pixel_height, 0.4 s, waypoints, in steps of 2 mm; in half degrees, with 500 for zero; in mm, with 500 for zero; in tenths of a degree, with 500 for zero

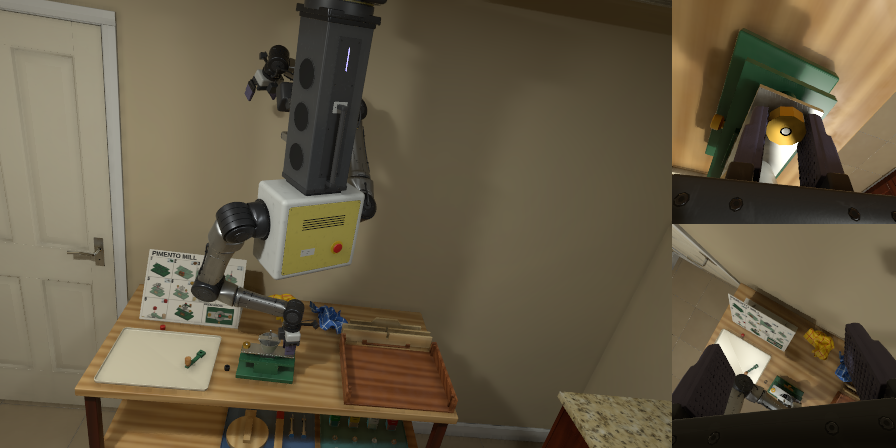R -234 318 1738, -36 81 46, 75 -4 66, 94. L 3 1193 1391, 0 100 0, 26 0 -96, 29. Base. Camera 1315, 7 42 91, 99 -16 0

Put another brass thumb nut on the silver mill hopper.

R260093499 L287348060500506500515 B500500500
